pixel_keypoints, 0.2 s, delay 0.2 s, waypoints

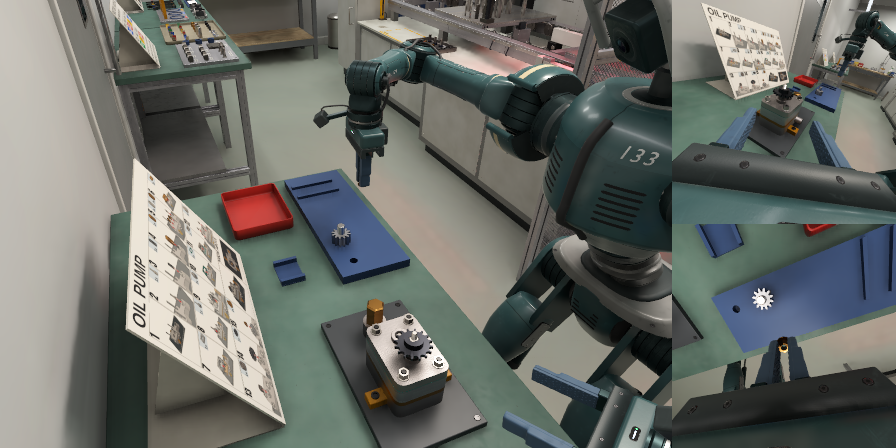R 57 -96 969, 1 82 57, -25 -55 80, 12. L 231 210 554, -74 -25 62, 66 -44 61, 75. Base. Camera 631, -2 -82 -57

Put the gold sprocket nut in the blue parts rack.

R521381611521456608520447601 L805842502705721501673801501 B500500500
